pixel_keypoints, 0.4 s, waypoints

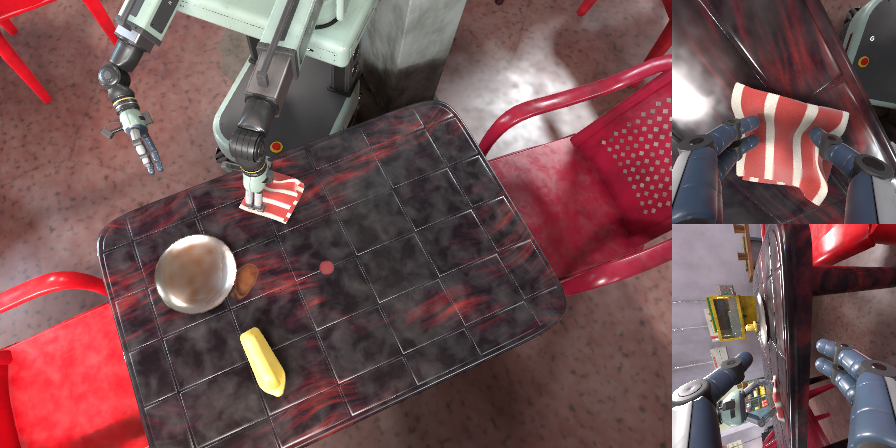R -484 -155 1231, 39 92 0, -13 6 99, 69, tips 0 -44 146, 12 43 146, -12 43 147. L -188 -82 1217, -1 34 94, 26 -91 33, 55, tips 0 37 145, 12 -35 146, -12 -36 147. Camera 1860, 0 -34 -94

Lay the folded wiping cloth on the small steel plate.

R298347500311405497320416503t500500500i500500500m500500500 L410424501417432502417476499t500500500i500499500m500500500
